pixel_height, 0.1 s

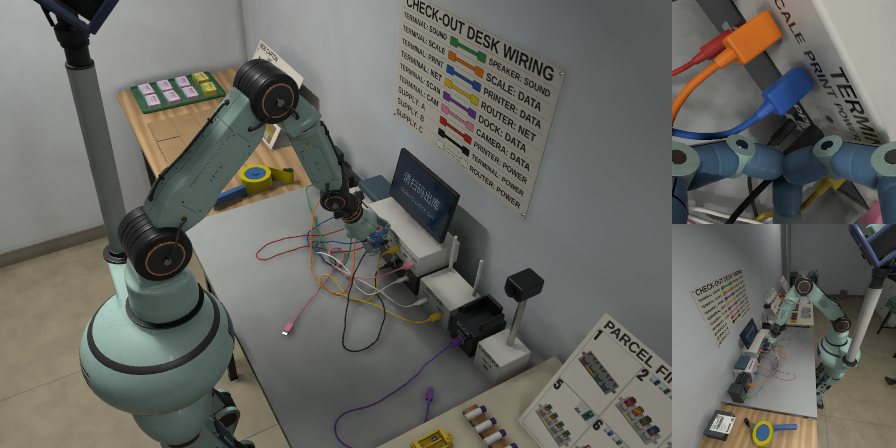R 114 1012 1143, 47 86 20, 75 -27 -61, 1, tips 0 -8 133, 7 4 129, -8 7 134. Base. Camera 1112, 0 63 77, 100 0 0

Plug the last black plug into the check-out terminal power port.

R378243101500500500499t500506495i498499499m507494494
